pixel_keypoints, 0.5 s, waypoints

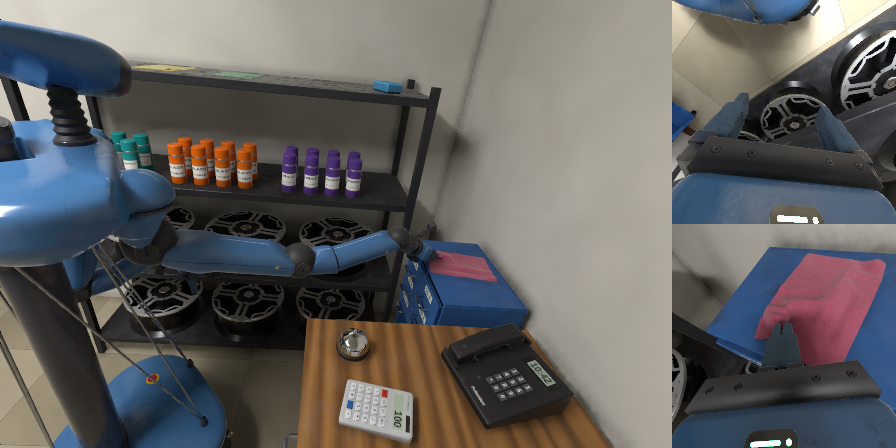R 345 113 1150, 68 31 66, 51 45 -74, 2. L -616 250 1349, 0 83 55, -72 -38 58, 94. Camera 1513, 9 -88 -47

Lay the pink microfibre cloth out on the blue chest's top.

R578528493594540490597543497 L345555500
